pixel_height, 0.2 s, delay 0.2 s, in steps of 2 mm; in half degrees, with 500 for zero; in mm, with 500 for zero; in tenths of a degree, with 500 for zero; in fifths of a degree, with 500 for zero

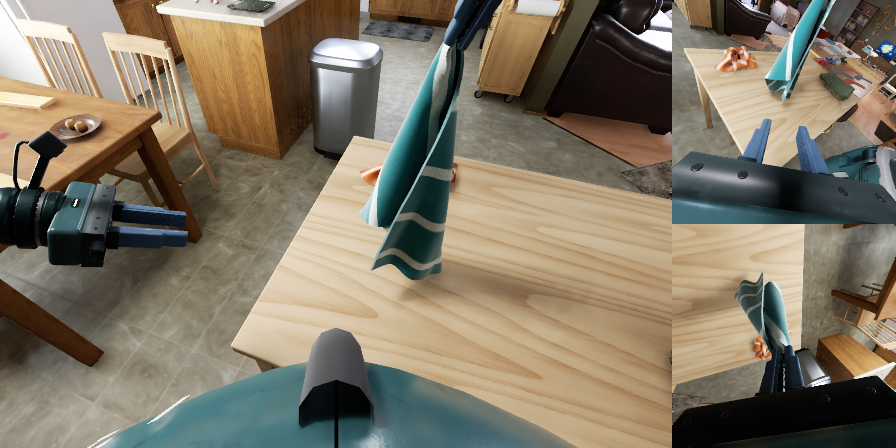R 134 119 385, -17 92 36, -95 -25 19, 4. L -214 325 285, 85 45 28, 39 -17 -91, 36. Base. Head 0 48. Camera 1421, 0 74 67, 100 0 0

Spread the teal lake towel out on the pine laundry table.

R439025657506468492502 L170222552508510492500 B500500500 E500500
